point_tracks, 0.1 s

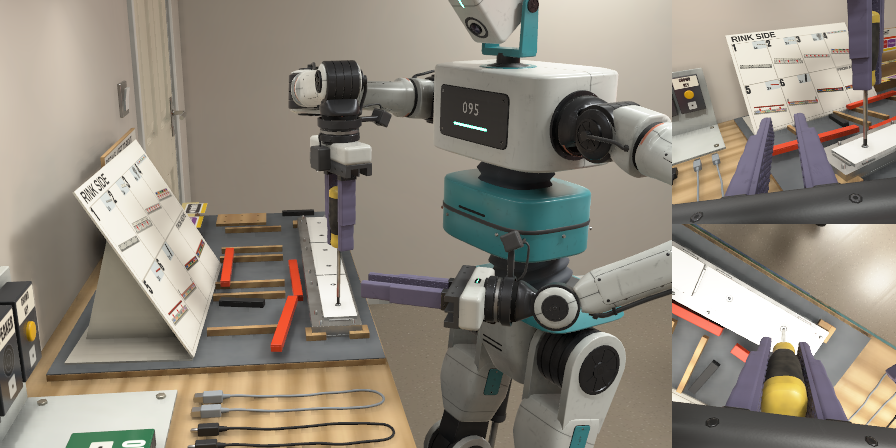R 7 26 1256, 1 96 28, 45 25 -86, 29. L 54 90 1116, -94 -8 33, 34 -27 90, 24. Base. Camera 531, -1 -96 -28
0: (338.8, 167.3, 1.223)
1: (332.6, 235.1, 1.277)
2: (346.1, 242.9, 1.235)
10: (453.9, 293.7, 1.076)
11: (376.6, 279.4, 1.135)
12: (367.8, 289.7, 1.096)
base: (0.000, 0.000, 0.000)

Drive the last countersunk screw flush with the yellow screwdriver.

0: (338.5, 169.6, 1.221)
1: (339.0, 237.5, 1.273)
2: (339.9, 244.8, 1.236)
10: (453.6, 294.0, 1.076)
11: (376.4, 279.7, 1.135)
12: (367.6, 290.0, 1.096)
